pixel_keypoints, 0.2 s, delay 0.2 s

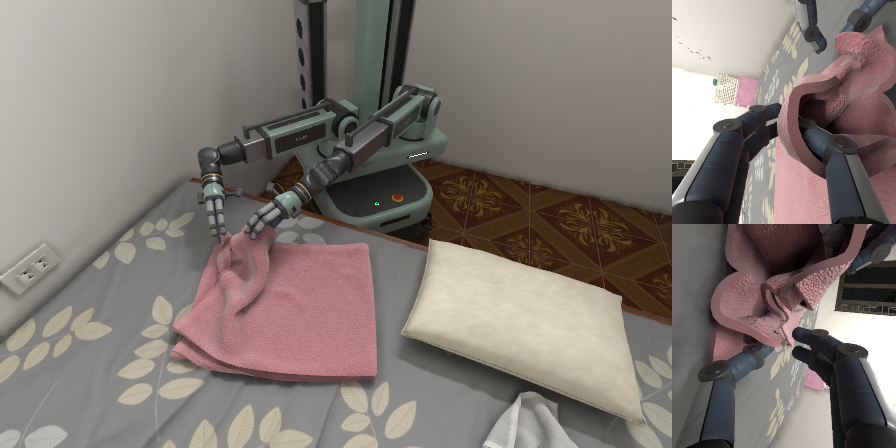R -323 25 926, 26 89 -37, 17 -41 -89, 18, tips 0 -19 146, 12 17 146, -12 16 147. L -213 23 868, -71 64 -27, 1 39 92, 0, tips 0 10 146, 12 -9 148, -12 -6 148. Camera 775, 1 -69 -73

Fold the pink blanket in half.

R379461501386522510384512496t500492500i500509500m500509500 L452469500418513496417511504t500470482i500525487m500526485
